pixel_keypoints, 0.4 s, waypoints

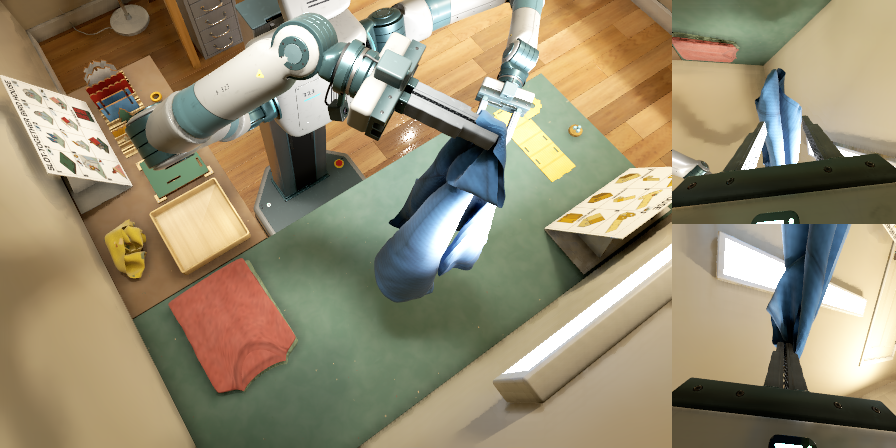R 190 -112 569, 89 45 -6, 45 -83 32, 3. L 368 -192 1117, -40 90 -16, 92 38 -12, 66. Base. Camera 1452, 1 -35 -94

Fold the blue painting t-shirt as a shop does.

R564304500645378498652353501 L648325466654403486618390481 B500500500
